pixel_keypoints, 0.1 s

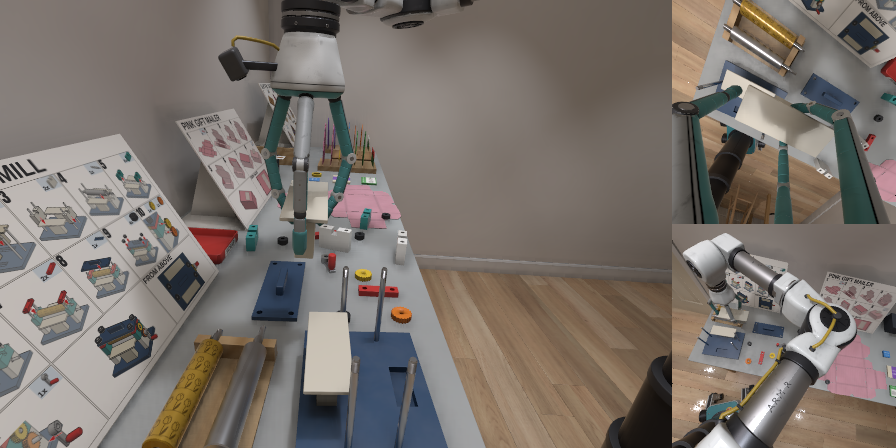R -38 -9 432, -6 92 39, 0 -39 92, 61, tips 0 -76 199, 15 7 200, -16 8 201. Base. Camera 364, 5 -92 -38

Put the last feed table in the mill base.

R529352399523531418519496400t500501500i480498493m521497494 B500500500
